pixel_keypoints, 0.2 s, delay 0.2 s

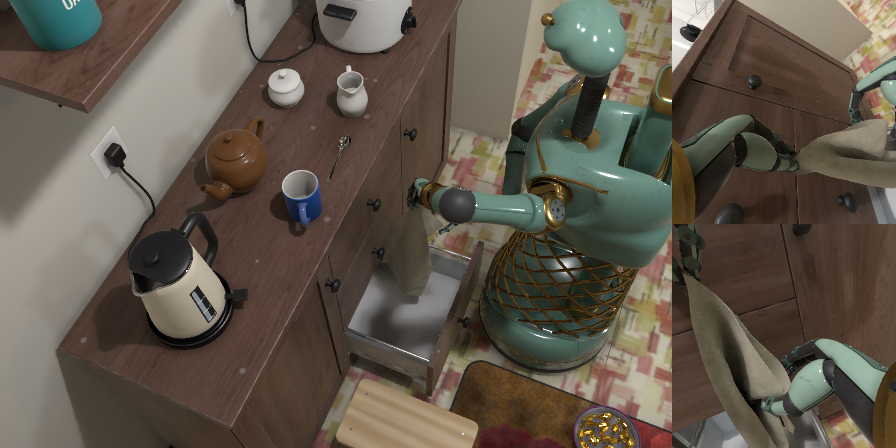R 276 -1 1885, -71 66 25, -48 -71 51, 39, tips 13 13 105, 18 65 106, 4 66 105. L 197 -52 1754, -29 51 81, 18 86 -47, 0, tips 12 -32 106, 18 -42 105, 4 -40 106. Camera 2068, -10 -54 -84

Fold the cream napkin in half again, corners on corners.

R632454500604508502594489499t500506500i500493500m500495500 L595429500577475499575461501t501482495i499510496m500506497
